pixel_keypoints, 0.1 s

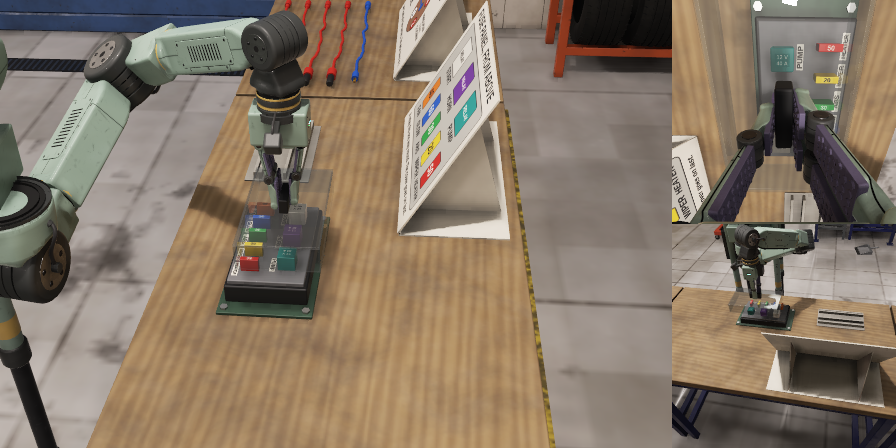R -78 -48 1315, 2 82 57, -100 -3 9, 13. Base. Camera 1757, -2 -82 -58

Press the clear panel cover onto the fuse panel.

R434343514445445514433445513
